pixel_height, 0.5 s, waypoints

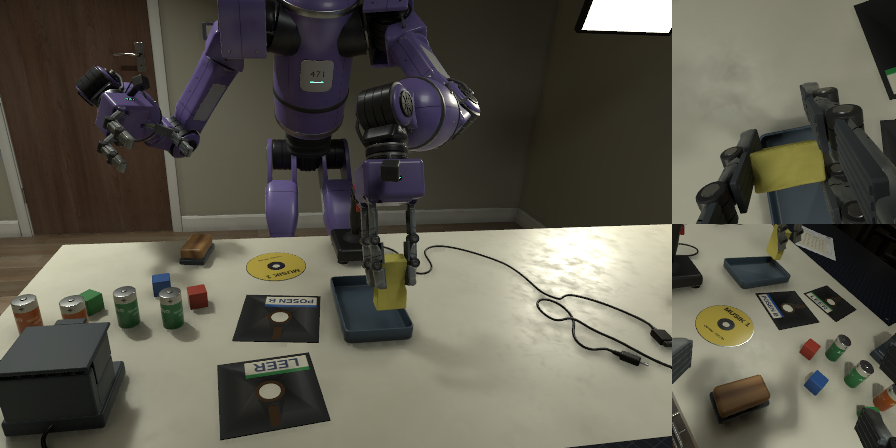R -337 245 899, 69 43 -58, -58 -14 -80, 128. L 95 335 612, 7 90 -44, -99 1 -16, 39. Camera 450, 1 39 92, 100 -3 0

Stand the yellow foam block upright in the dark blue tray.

R160154205 L389296073501500501499
